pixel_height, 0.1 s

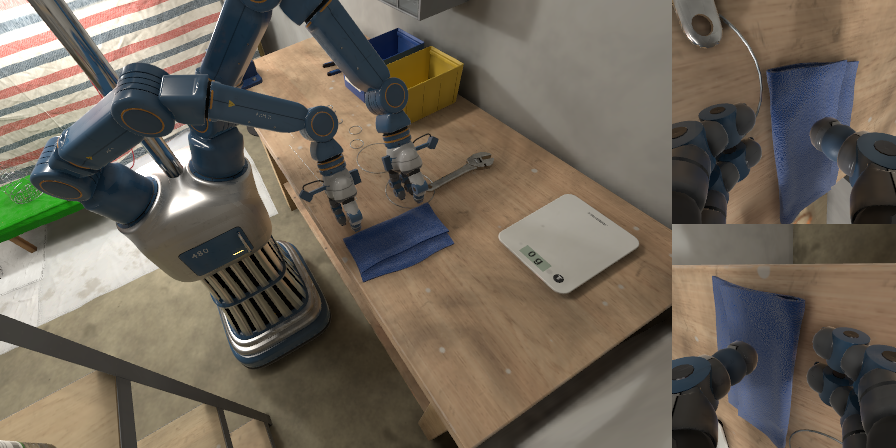R -51 584 450, 21 86 -48, -34 52 79, 36, tips 0 -30 116, 15 29 117, -15 28 117. L 95 583 514, 21 85 -48, 34 -52 -78, 36, tips 0 30 116, 15 -28 117, -15 -28 118. Camera 642, -12 80 59, 99 14 0

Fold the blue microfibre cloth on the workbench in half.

R349216060509500504501t500500500i500500500m500501500 L410189060509500504501t500501500i500500500m500500500
